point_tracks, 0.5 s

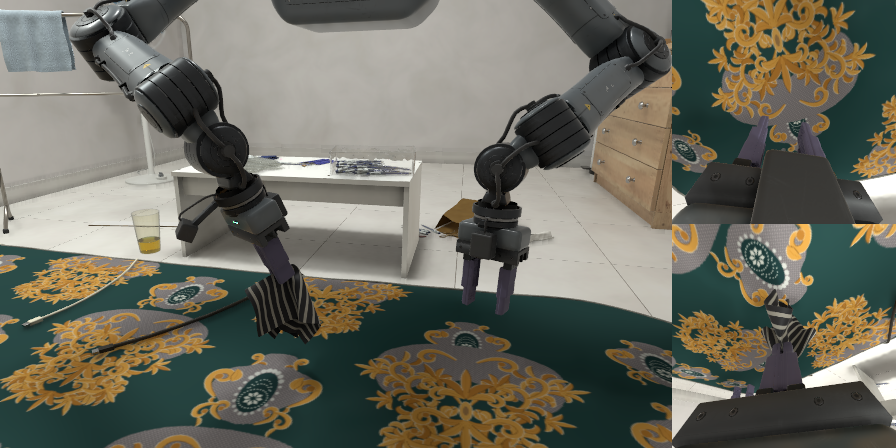R -82 72 699, 36 82 44, -60 -15 79, 2. L 234 119 722, -4 97 23, -76 -18 63, 44. Base. Camera 584, -1 -96 -29
0: (245.3, 204.2, 0.646)
1: (284.6, 272.4, 0.690)
2: (277.1, 269.0, 0.708)
10: (493.7, 224.7, 0.695)
11: (465.4, 293.6, 0.742)
12: (504.6, 305.1, 0.702)
base: (0.000, 0.000, 0.000)

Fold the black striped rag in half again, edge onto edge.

0: (279.6, 204.6, 0.664)
1: (296.9, 279.0, 0.703)
2: (285.8, 277.4, 0.711)
10: (493.4, 224.6, 0.696)
11: (465.1, 293.3, 0.743)
12: (504.2, 304.8, 0.703)
